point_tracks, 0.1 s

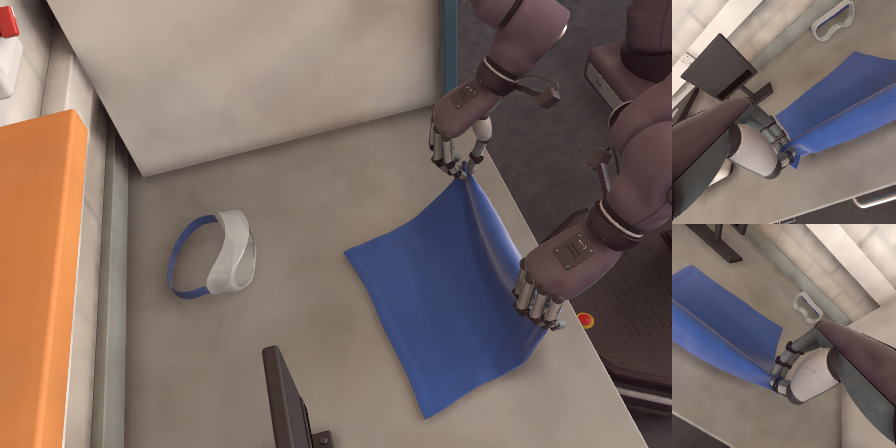R 207 -91 1022, 14 63 76, -95 31 -8, 0, tips 18 33 140, 23 47 142, 9 46 142, -13 43 136, -27 45 121. L 283 104 846, 14 63 76, 95 -31 8, 0, tips 18 -41 137, 16 -56 141, 3 -48 139, -12 -46 136, -27 -48 121. Camera 865, -14 -63 -76
0: (463.5, 109.8, 0.930)
1: (468.5, 164.9, 1.023)
2: (456.9, 168.7, 1.021)
3: (0.018, 0.033, 0.140)
4: (0.023, 0.047, 0.142)
5: (0.009, 0.046, 0.142)
6: (-0.013, 0.043, 0.136)
7: (-0.027, 0.045, 0.121)
10: (557.8, 246.8, 0.754)
11: (553.6, 298.6, 0.846)
12: (539.8, 303.4, 0.845)
13: (0.018, -0.041, 0.137)
14: (0.016, -0.056, 0.141)
15: (0.003, -0.048, 0.139)
16: (-0.012, -0.046, 0.136)
17: (-0.027, -0.048, 0.121)

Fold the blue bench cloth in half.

0: (458.3, 100.2, 0.936)
1: (463.8, 155.9, 1.028)
2: (452.4, 159.6, 1.027)
3: (0.020, 0.076, 0.119)
4: (0.017, 0.021, 0.128)
5: (0.005, 0.031, 0.134)
10: (551.7, 234.0, 0.760)
11: (548.2, 286.8, 0.852)
12: (534.5, 291.5, 0.850)
13: (0.020, -0.073, 0.120)
14: (0.019, -0.031, 0.129)
15: (0.004, -0.040, 0.134)
17: (-0.027, -0.049, 0.121)
